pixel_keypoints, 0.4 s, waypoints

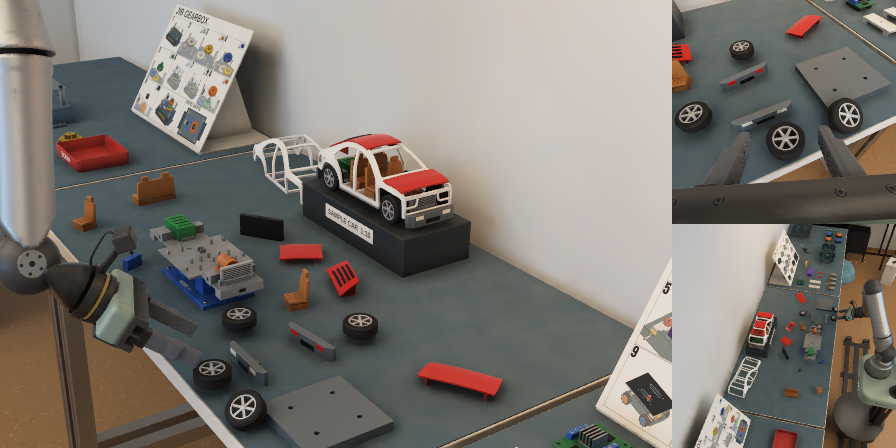R -188 150 1164, 79 47 39, 22 38 -90, 68. Base. Camera 671, 0 -92 -39

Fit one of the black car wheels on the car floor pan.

R291657519370688517376741518 B500500500
